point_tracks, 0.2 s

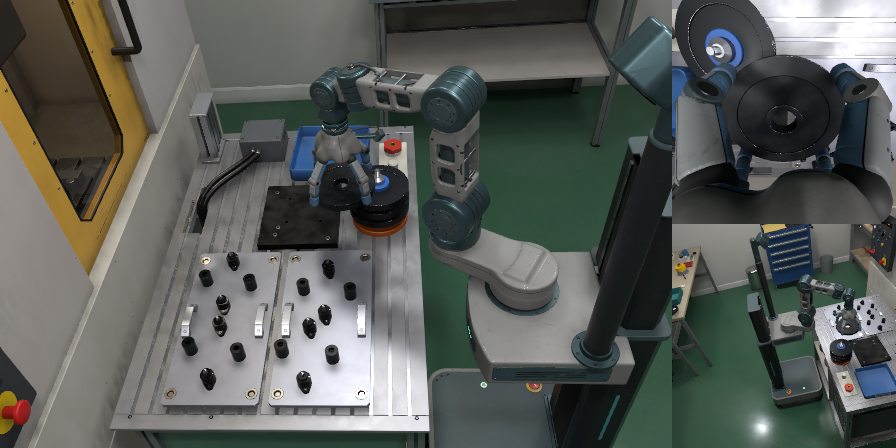R 13 -100 1511, 9 71 70, -74 52 -43, 154, tips 0 -87 158, 86 0 158, 0 86 158, -87 0 158. Base. Camera 1203, -9 -71 -70
0: (336.0, 141.2, 1.427)
1: (366.4, 164.0, 1.548)
2: (313.1, 199.5, 1.473)
3: (0.000, -0.087, 0.158)
4: (0.086, 0.000, 0.158)
5: (0.000, 0.086, 0.158)
6: (-0.087, 0.000, 0.158)
base: (0.000, 0.000, 0.000)

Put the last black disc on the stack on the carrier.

0: (347.0, 131.6, 1.442)
1: (374.3, 156.1, 1.560)
2: (326.5, 187.9, 1.492)
3: (0.000, -0.048, 0.162)
4: (0.028, 0.004, 0.158)
5: (-0.002, 0.029, 0.158)
6: (-0.030, 0.004, 0.159)
